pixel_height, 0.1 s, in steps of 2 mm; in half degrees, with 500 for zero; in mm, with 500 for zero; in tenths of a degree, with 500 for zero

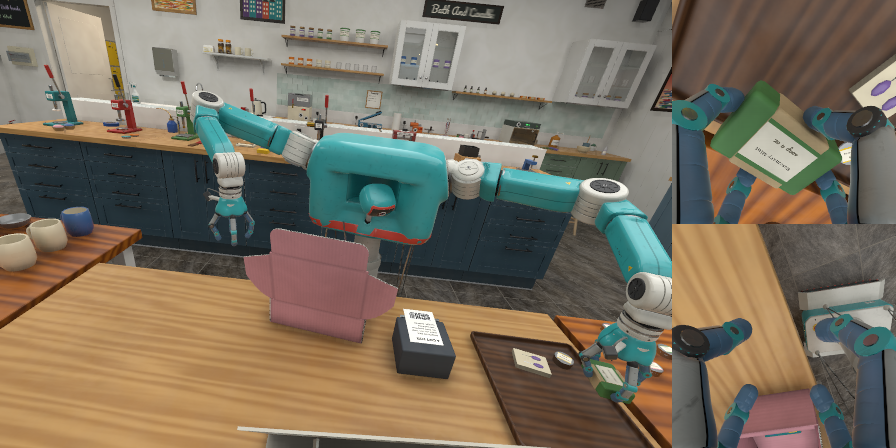R -269 431 806, 0 100 0, 93 -1 36, 66, tips 0 -40 123, 39 0 123, 0 40 123, -40 0 123. L 614 496 443, 0 100 0, -96 0 29, 51, tips 0 28 122, 46 0 123, 0 -36 123, -42 0 123. Base. Camera 1387, 4 41 91, 100 -9 0

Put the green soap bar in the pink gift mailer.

R232235478t500500500i500500500m500499500r501500500 L594361457500508500486t500492497i481500497m500517495r519500496 B500500500
